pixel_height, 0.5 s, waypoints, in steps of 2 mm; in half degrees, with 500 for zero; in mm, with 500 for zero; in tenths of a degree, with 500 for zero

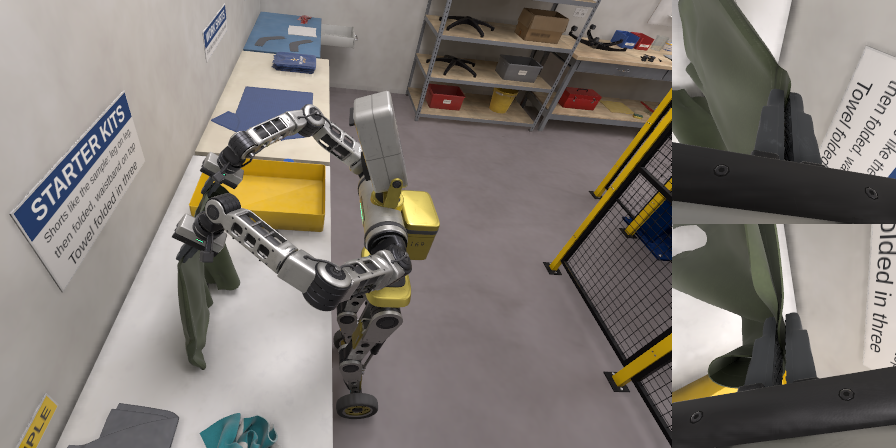R -316 743 889, -57 82 -2, -82 -57 -7, 5. L -311 745 627, -56 83 -1, -83 -56 -1, 3. Base. Camera 2010, 7 68 73, 99 -11 0

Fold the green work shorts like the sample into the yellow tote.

R217201613510486501501 L196266613500500499498 B500500500
